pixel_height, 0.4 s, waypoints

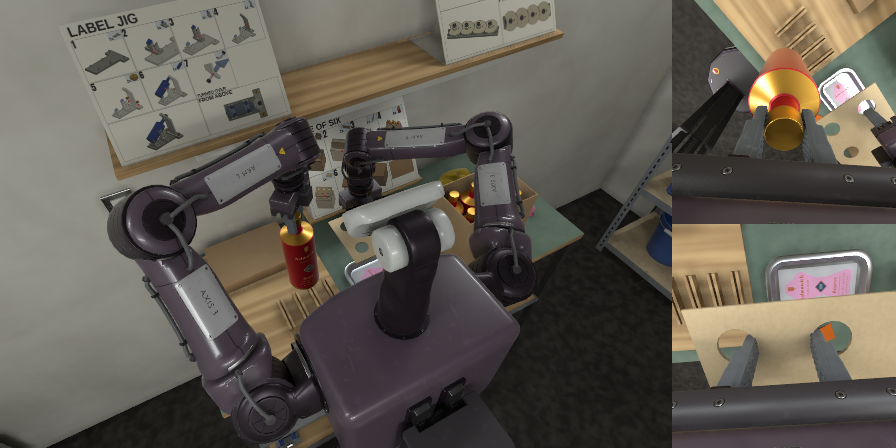R 34 902 818, 0 100 1, 89 -1 46, 49. L -121 711 642, 0 100 0, 31 0 95, 32. Base. Camera 1214, -3 75 67, 100 4 0

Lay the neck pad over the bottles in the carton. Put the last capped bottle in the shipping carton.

R359219312500500500490 L294221505500500500468 B500471500
